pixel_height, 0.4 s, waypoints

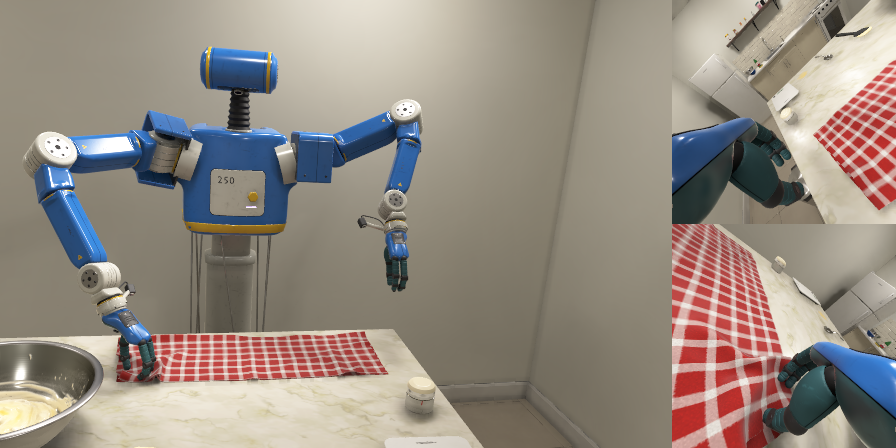R -404 657 1179, 0 100 0, 84 0 -54, 42, tips 15 19 124, 21 75 125, 4 76 125. L 193 499 1444, 1 100 -5, -22 5 97, 35, tips 15 -22 124, 21 -72 125, 4 -72 125. Base. Camera 672, 2 23 97, 100 -8 0

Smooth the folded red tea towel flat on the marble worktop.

R134368014500500500508t501494501i500503501m500502501 L392283173500500500501t500500500i500500500m499499500 B500500500
